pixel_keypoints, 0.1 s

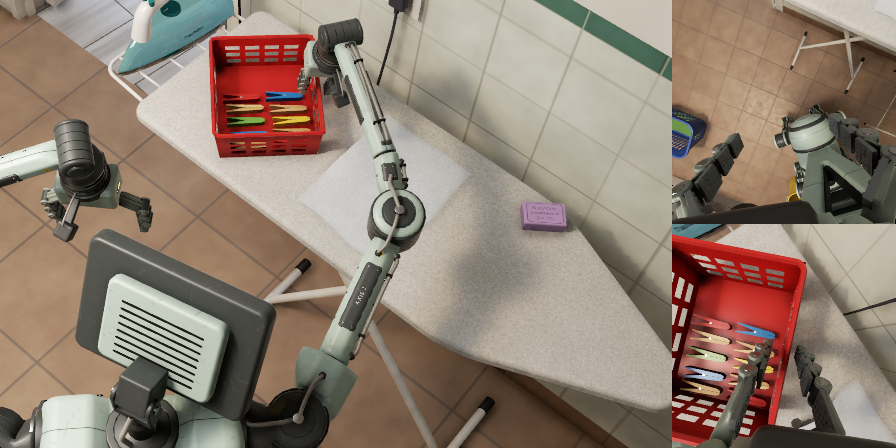R -38 -264 1893, -19 21 96, 98 0 19, 35. L -358 -3 1527, -6 39 92, 99 10 2, 116. Camera 2397, 7 -54 -84

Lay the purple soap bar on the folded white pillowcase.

R490259500464293500494294500 L255446500
